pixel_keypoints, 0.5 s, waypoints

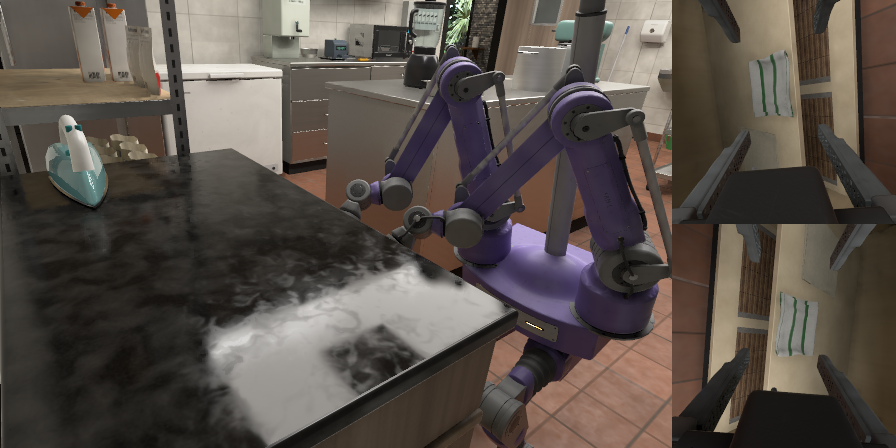R -37 129 1101, -42 87 -26, -56 -47 -68, 80. L 32 171 1012, -69 73 5, 56 48 68, 80. Camera 1140, 4 -91 -42

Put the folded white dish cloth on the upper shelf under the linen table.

R509491494503564496479541495 L554530487531597491508574490
